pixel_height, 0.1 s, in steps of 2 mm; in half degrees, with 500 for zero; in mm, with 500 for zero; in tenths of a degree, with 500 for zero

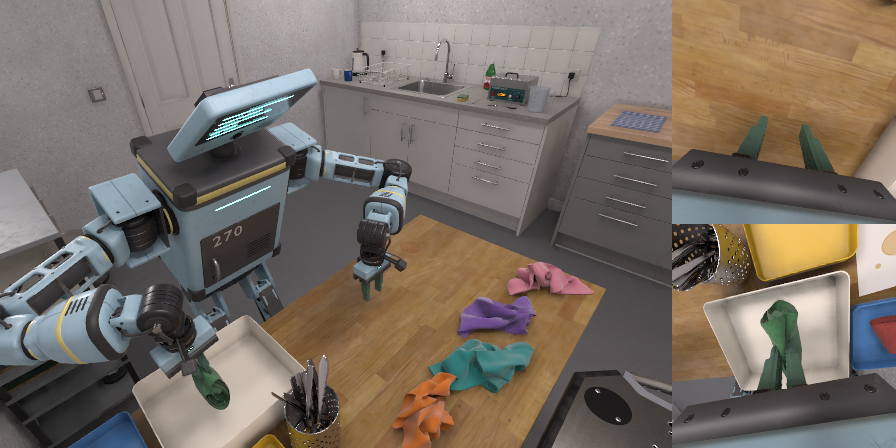R -313 674 484, 9 99 10, -70 13 -71, 8. L 74 755 797, 0 100 0, -70 0 -71, 45. Base. Camera 1651, -2 54 84, 100 4 0

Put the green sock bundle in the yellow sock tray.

R202370489500500500497 L371290448500500500500 B504491500
